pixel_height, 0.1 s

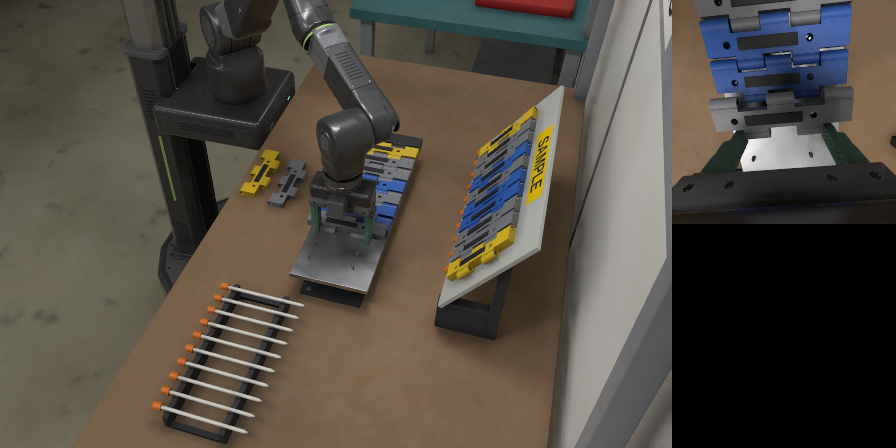R 1 913 900, -1 100 0, 95 1 -30, 88. Base. Camera 1009, -1 70 71, 100 1 0

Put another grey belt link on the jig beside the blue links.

R342233091500501499488 B500500500
